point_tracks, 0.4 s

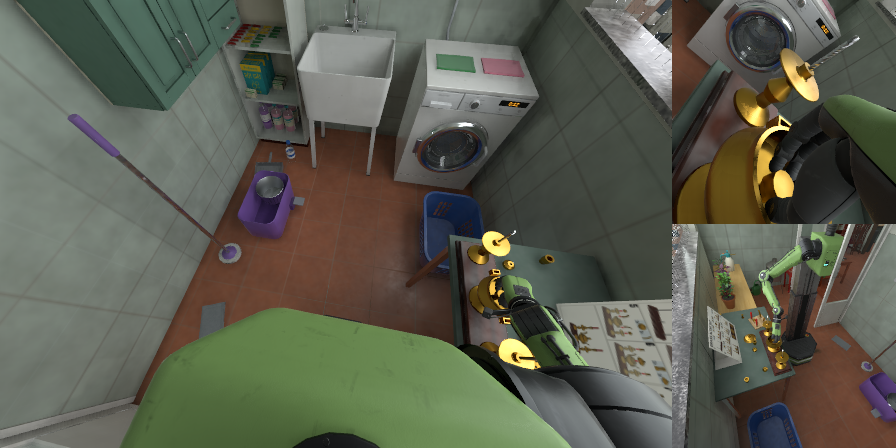R 513 219 694, 29 48 83, 35 -86 37, 23, tips 14 28 124, 25 64 125, 7 67 127, -10 42 56. Base. Camera 886, 0 -48 -88
0: (515.1, 284.1, 0.595)
1: (500.0, 300.5, 0.687)
2: (501.1, 287.1, 0.702)
3: (0.014, 0.028, 0.124)
4: (0.025, 0.064, 0.125)
5: (0.007, 0.067, 0.127)
6: (-0.010, 0.042, 0.056)
base: (0.000, 0.000, 0.000)

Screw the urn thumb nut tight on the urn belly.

0: (515.6, 283.8, 0.596)
1: (500.5, 301.9, 0.686)
2: (501.9, 285.5, 0.705)
3: (0.016, 0.024, 0.123)
4: (0.026, 0.070, 0.125)
5: (0.008, 0.072, 0.126)
6: (-0.010, 0.042, 0.057)
